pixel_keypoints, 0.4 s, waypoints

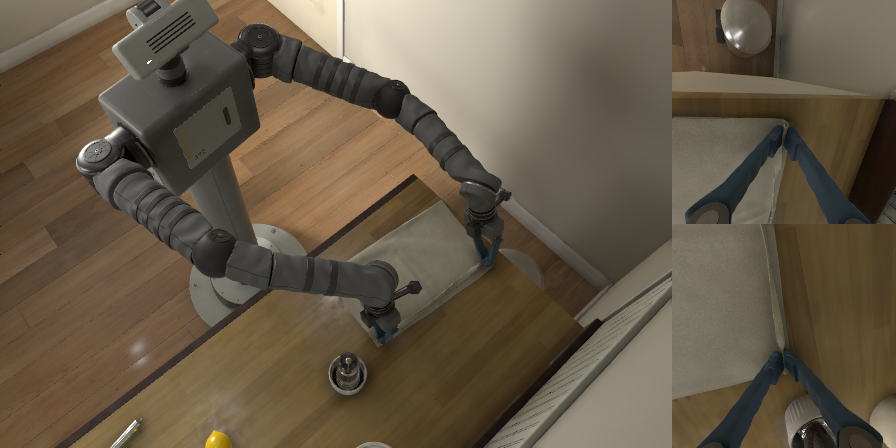R 118 275 1316, 14 60 79, 57 60 -56, 2. L 400 93 1408, 25 72 65, 53 46 -71, 1. Camera 1315, -1 -47 -88

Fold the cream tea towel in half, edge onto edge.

R543630499543657501551672497 L646503499654556496645546502
